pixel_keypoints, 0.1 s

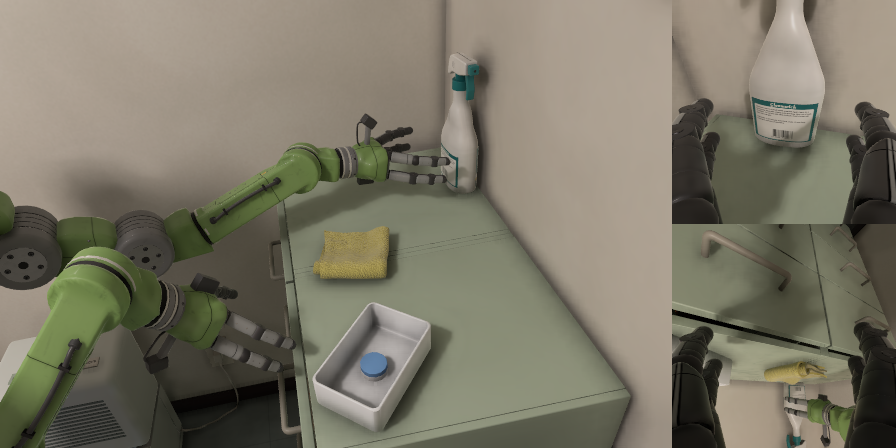R -127 154 755, 55 32 77, -67 -38 64, 126, tips 18 -74 147, 18 74 147, -18 74 147, -18 -74 147. L 171 -139 1004, 94 -15 31, 34 53 -78, 126, tips 19 74 147, 18 -74 147, -18 -74 146, -18 74 147. Camera 556, -11 -80 -59

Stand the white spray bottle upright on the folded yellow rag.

R352630500t500500500i500501500m500500500r500499500 L540404508t500500500i500500499m500500500r500499499
